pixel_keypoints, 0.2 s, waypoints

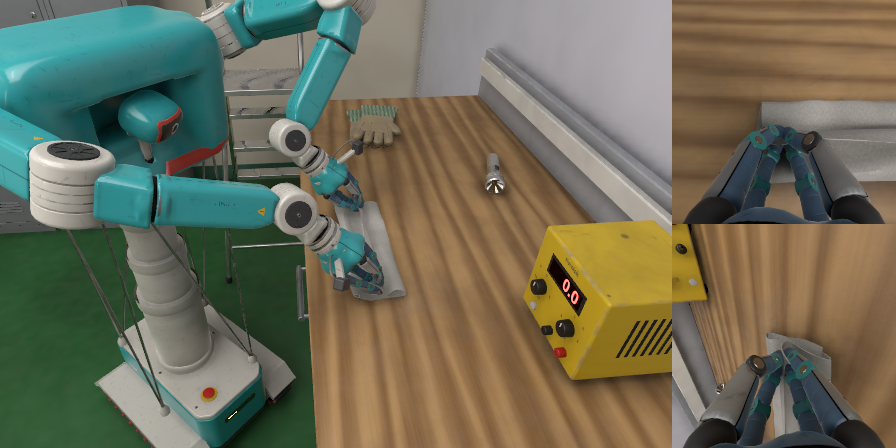R 68 98 803, 64 57 51, -61 -3 79, 0, tips 0 -6 125, 8 0 128, 0 7 128, -7 0 126. L 45 -45 1003, 63 58 52, 61 3 -79, 0, tips 0 5 124, 8 0 126, 0 -7 126, -6 0 127. Camera 1413, 0 -80 -60

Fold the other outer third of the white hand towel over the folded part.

R494528502541585502534583502t500516490i474500485m500474485r524500485 L484416499522468499516468499t500484490i477500484m500524485r523500486
